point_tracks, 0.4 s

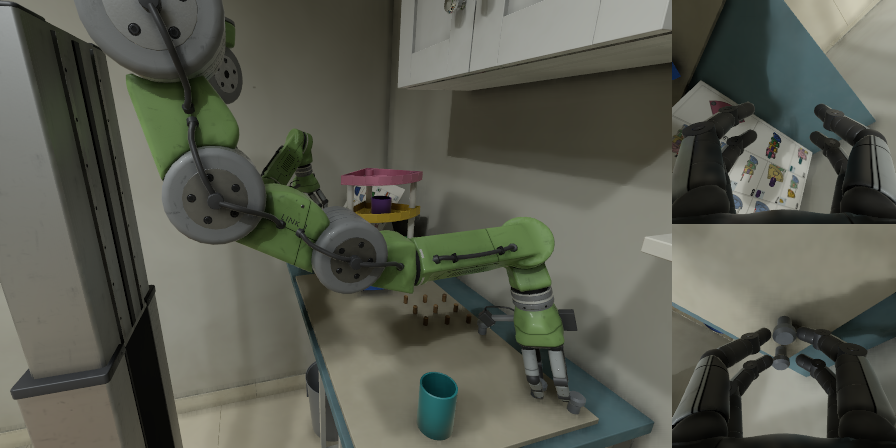R 368 274 569, 27 95 13, 50 -25 83, 27, tips 18 -21 146, 18 22 146, -18 22 147, -18 -22 146. L -89 -36 1171, 12 88 45, -84 -16 53, 66, tips 18 41 147, 18 -41 147, -18 -41 147, -18 41 147. Base. Camera 478, 0 -96 -29
0: (535.9, 318.3, 0.553)
1: (549.9, 391.6, 0.549)
2: (548.9, 373.6, 0.589)
3: (0.018, -0.021, 0.146)
4: (0.018, 0.022, 0.146)
5: (-0.018, 0.022, 0.147)
6: (-0.018, -0.022, 0.146)
10: (304.3, 181.0, 1.116)
11: (300.3, 211.3, 1.193)
12: (319.7, 214.7, 1.148)
13: (0.018, 0.041, 0.147)
14: (0.018, -0.041, 0.147)
15: (-0.018, -0.041, 0.147)
16: (-0.018, 0.041, 0.147)
base: (0.000, 0.000, 0.000)

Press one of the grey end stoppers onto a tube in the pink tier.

0: (536.1, 319.2, 0.554)
1: (549.9, 388.4, 0.558)
2: (549.2, 377.9, 0.581)
3: (0.018, -0.016, 0.145)
4: (0.018, 0.015, 0.145)
5: (-0.018, 0.014, 0.145)
6: (-0.018, -0.015, 0.145)
13: (0.019, 0.041, 0.147)
